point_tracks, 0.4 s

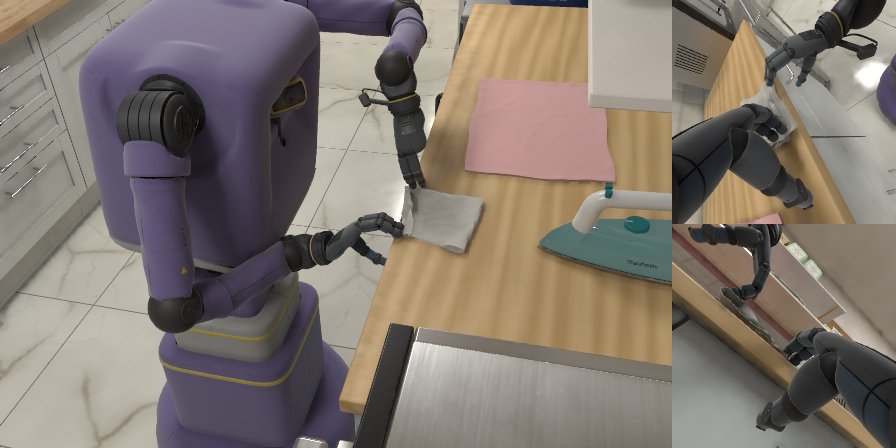R 102 42 1359, 93 36 -6, 23 -71 -66, 72, tips 16 -3 106, 26 85 107, 7 85 107. L 161 -120 1436, 36 57 74, -1 -79 61, 75, tips 17 5 106, 26 -86 107, 7 -86 107. Camera 1730, -6 -79 -61
0: (330.0, 222.5, 1.365)
1: (381.4, 261.0, 1.389)
2: (394.9, 228.0, 1.328)
3: (0.016, -0.003, 0.106)
4: (0.026, 0.085, 0.107)
5: (0.007, 0.085, 0.107)
10: (396.4, 124.3, 1.348)
11: (412.3, 147.0, 1.465)
12: (415.7, 181.5, 1.407)
13: (0.017, 0.005, 0.106)
14: (0.026, -0.086, 0.107)
15: (0.007, -0.086, 0.107)

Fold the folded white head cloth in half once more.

0: (330.2, 223.6, 1.367)
1: (381.7, 261.6, 1.390)
2: (394.9, 229.6, 1.330)
3: (0.016, -0.002, 0.106)
4: (0.026, 0.081, 0.107)
5: (0.007, 0.083, 0.107)
10: (396.4, 130.1, 1.350)
11: (412.2, 152.2, 1.468)
12: (415.7, 187.1, 1.410)
14: (0.026, -0.085, 0.107)
15: (0.007, -0.085, 0.107)
